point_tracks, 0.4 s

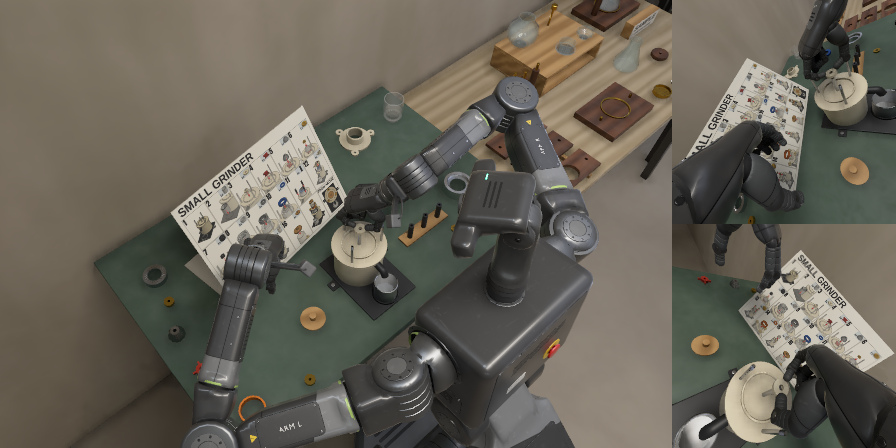R 55 9 1346, 1 59 81, -96 -22 17, 10, tips 17 29 107, 18 63 108, 6 44 64, -10 42 57, -21 41 52. L -129 99 1244, 0 57 82, -8 82 -56, 70, tips 15 -4 124, 21 -89 126, 4 -89 125, -12 -90 122, -28 -92 108. Base. Camera 2078, -1 -57 -82
0: (360.5, 193.9, 1.249)
1: (365.4, 228.4, 1.343)
2: (352.8, 225.5, 1.348)
3: (0.017, 0.029, 0.107)
4: (0.018, 0.063, 0.108)
5: (0.006, 0.044, 0.064)
6: (-0.010, 0.042, 0.057)
7: (-0.021, 0.041, 0.052)
10: (268.3, 238.8, 1.145)
11: (270.6, 288.7, 1.219)
12: (276.6, 251.7, 1.270)
13: (0.015, -0.004, 0.124)
14: (0.021, -0.089, 0.126)
15: (0.004, -0.089, 0.125)
16: (-0.012, -0.090, 0.122)
17: (-0.028, -0.092, 0.108)
base: (0.000, 0.000, 0.000)

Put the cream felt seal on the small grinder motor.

0: (359.9, 201.2, 1.273)
1: (362.7, 234.5, 1.367)
2: (354.4, 232.5, 1.371)
3: (0.017, 0.033, 0.105)
4: (0.019, 0.058, 0.106)
6: (-0.010, 0.043, 0.057)
7: (-0.020, 0.040, 0.053)
10: (268.4, 238.7, 1.146)
11: (270.7, 288.7, 1.219)
12: (276.7, 251.6, 1.270)
17: (-0.027, -0.092, 0.108)
